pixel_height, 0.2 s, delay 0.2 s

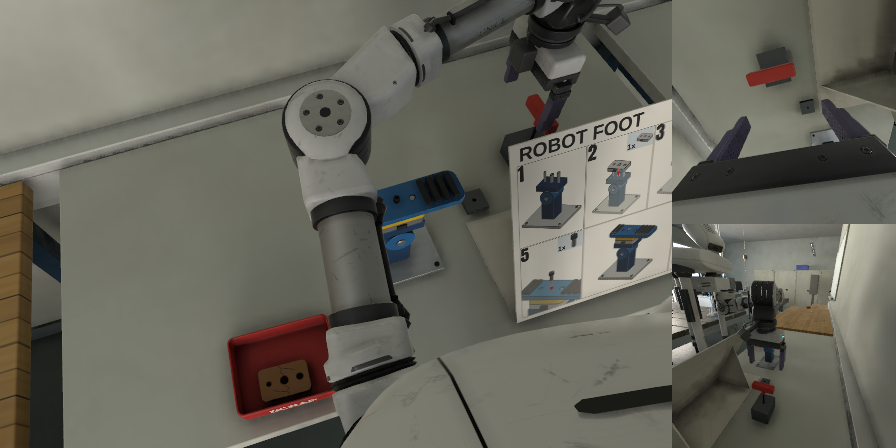R 254 601 564, 0 100 0, 28 0 -96, 100. Base. Camera 785, -7 86 50, 100 8 0

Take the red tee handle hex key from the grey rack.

R549094166501500500500 B500500500
